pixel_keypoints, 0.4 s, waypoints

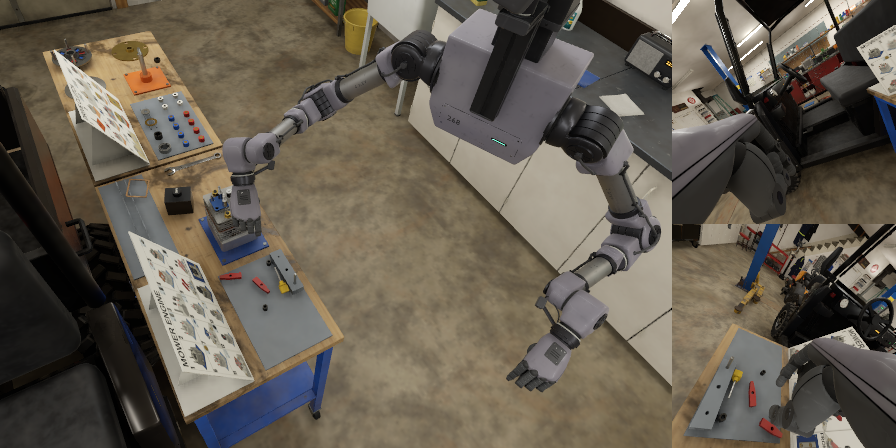R -232 10 1309, -8 63 78, 21 77 -60, 13, tips 15 27 124, 22 66 125, 5 44 74, -11 40 66, -27 38 59. L 409 356 1069, -38 70 60, 58 -32 75, 0, tips 21 -44 80, 20 -47 125, 5 -44 74, -11 -40 66, -27 -37 60. Base. Camera 1256, 9 -61 -78

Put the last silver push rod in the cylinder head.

R458531539456560535457571539t500501500i500500500m500500500r500500499 L709686500676724500673731500t500499500i500500500m500500500r500500500l500500500 B500500500
